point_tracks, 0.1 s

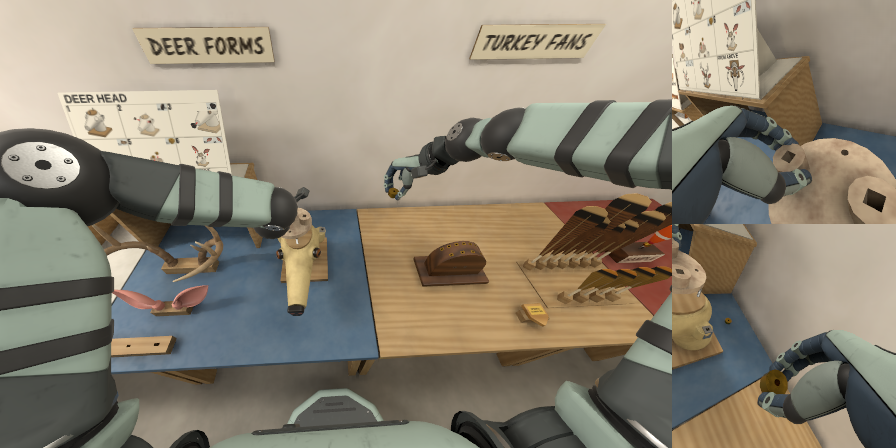R 144 -80 556, -16 71 68, -45 -67 60, 19, tips 12 23 105, 20 54 105, 5 54 105, -8 36 47. L -158 -21 621, 22 23 95, 84 45 -30, 22, tips 13 -21 104, 20 -55 105, 6 -58 105, -8 -37 46. Base. Head -3 48. Camera 749, 0 -66 -75
0: (412.1, 144.8, 0.474)
1: (397.9, 195.5, 0.544)
2: (388.6, 186.3, 0.567)
3: (0.012, 0.023, 0.105)
4: (0.020, 0.054, 0.105)
5: (0.005, 0.054, 0.105)
6: (-0.008, 0.036, 0.047)
10: (253.6, 201.8, 0.507)
11: (284.0, 218.9, 0.614)
12: (272.3, 212.1, 0.627)
13: (0.013, -0.021, 0.104)
14: (0.020, -0.055, 0.105)
15: (0.006, -0.058, 0.105)
16: (-0.008, -0.037, 0.046)
base: (0.000, 0.000, 0.000)
head: (-0.054, 0.841)

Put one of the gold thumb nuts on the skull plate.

0: (411.9, 144.7, 0.473)
1: (396.0, 193.6, 0.548)
2: (390.2, 188.0, 0.563)
3: (0.015, 0.037, 0.101)
4: (0.019, 0.047, 0.103)
5: (0.005, 0.048, 0.102)
6: (-0.008, 0.035, 0.047)
10: (258.3, 204.6, 0.522)
11: (284.5, 218.7, 0.634)
12: (276.8, 214.5, 0.641)
13: (0.016, -0.050, 0.092)
14: (0.018, -0.042, 0.101)
15: (0.005, -0.043, 0.099)
